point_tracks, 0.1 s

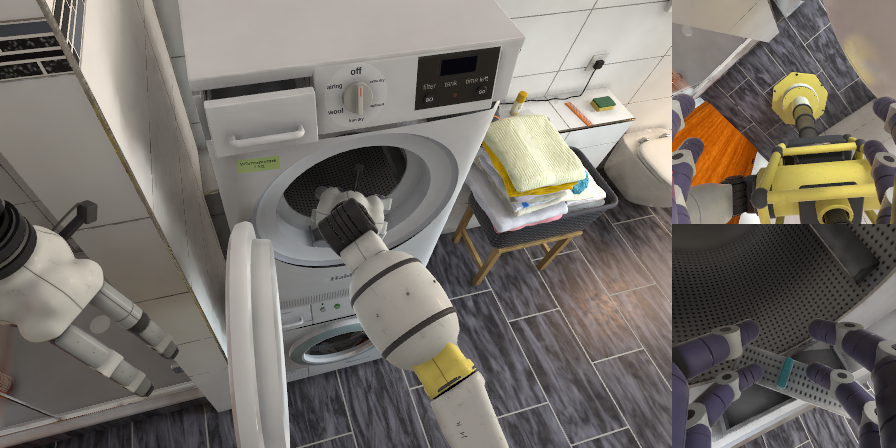R 41 -46 1141, 6 -16 99, 98 17 -3, 55, tips 29 -40 234, 29 41 234, -29 40 234, -29 -40 234. L -368 161 653, -5 56 83, 91 37 -20, 202, tips 29 117 235, 29 -117 234, -29 -117 234, -29 117 234. Camera 2125, 5 -56 -83
0: (349.6, 211.4, 1.023)
1: (336.4, 202.8, 1.142)
2: (364.9, 207.7, 1.140)
3: (0.029, -0.040, 0.234)
4: (0.029, 0.041, 0.234)
5: (-0.029, 0.040, 0.234)
6: (-0.029, -0.040, 0.234)
10: (48.8, 297.3, 0.554)
11: (149.5, 363.6, 0.631)
12: (30.9, 301.1, 0.675)
13: (0.029, 0.117, 0.235)
14: (0.029, -0.117, 0.234)
15: (-0.029, -0.117, 0.234)
16: (-0.029, 0.117, 0.234)

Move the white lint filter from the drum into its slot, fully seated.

0: (343.6, 208.9, 1.026)
1: (338.4, 201.6, 1.149)
2: (365.4, 210.5, 1.137)
4: (0.029, 0.040, 0.235)
6: (-0.029, -0.041, 0.234)
10: (48.5, 297.4, 0.554)
11: (149.3, 363.6, 0.631)
12: (30.8, 301.2, 0.675)
